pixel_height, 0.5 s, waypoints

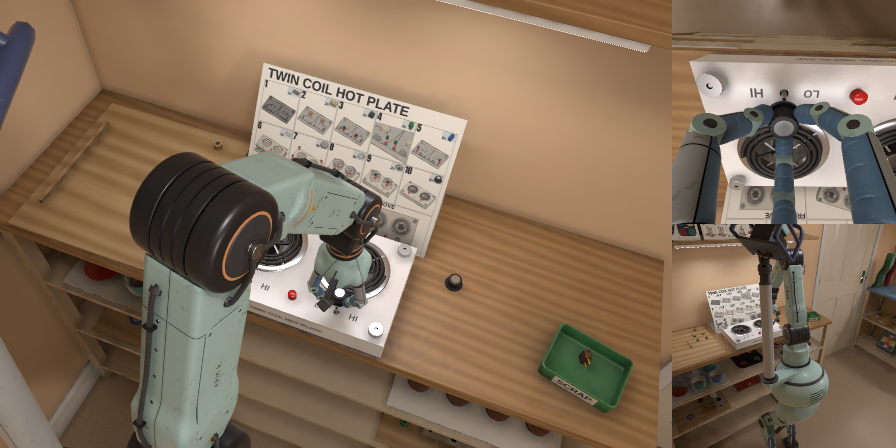R 50 919 530, 0 100 1, -66 -1 75, 22, tips 0 -20 146, 17 10 146, -16 9 147. Base. Camera 1030, 4 80 60, 100 -5 0

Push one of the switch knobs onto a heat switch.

R336303083500500500485t500512495i484491492m517490491
